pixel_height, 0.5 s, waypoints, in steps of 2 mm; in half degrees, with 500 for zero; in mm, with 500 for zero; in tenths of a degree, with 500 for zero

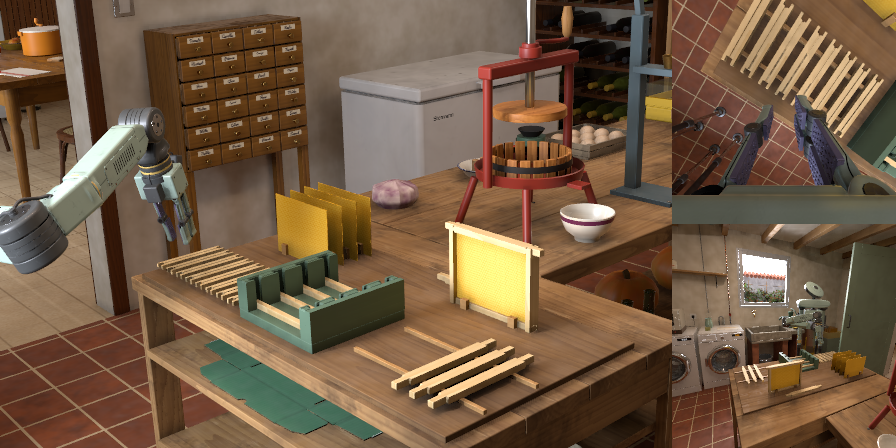R -350 621 1887, 16 96 24, 95 -8 -31, 27. Base. Camera 1583, -2 31 95, 100 5 0

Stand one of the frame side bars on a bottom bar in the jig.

R231257465518560497500 B500500500
